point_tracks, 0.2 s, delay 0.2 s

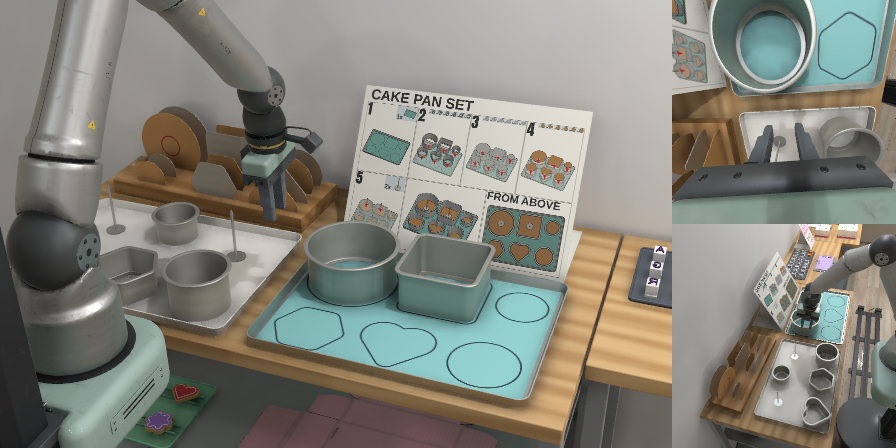R -106 -28 1593, 6 83 55, -38 53 -76, 30. Base. Camera 1736, -3 -87 -49
0: (266.7, 145.4, 1.526)
1: (279.8, 199.1, 1.612)
2: (267.4, 214.2, 1.574)
base: (0.000, 0.000, 0.000)

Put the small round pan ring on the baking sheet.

0: (219.4, 137.2, 1.566)
1: (234.5, 190.1, 1.651)
2: (221.5, 204.6, 1.613)
